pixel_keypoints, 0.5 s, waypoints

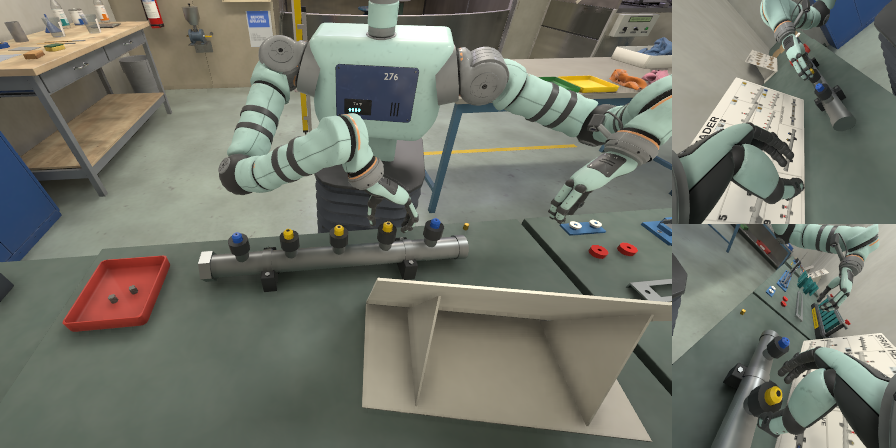R 106 -1 611, -1 76 65, 98 14 -15, 49, tips 13 8 104, 20 70 105, 6 70 105. L 411 -20 544, 0 76 65, 87 -32 38, 24, tips 12 -21 104, 20 -58 105, 6 -58 105. Base. Camera 528, 0 -76 -65

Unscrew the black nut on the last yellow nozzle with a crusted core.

R558438530531506529568516521t500500500i500500500m500501500 L765391500734475502718488498t500500500i500499500m500500500 B500500500
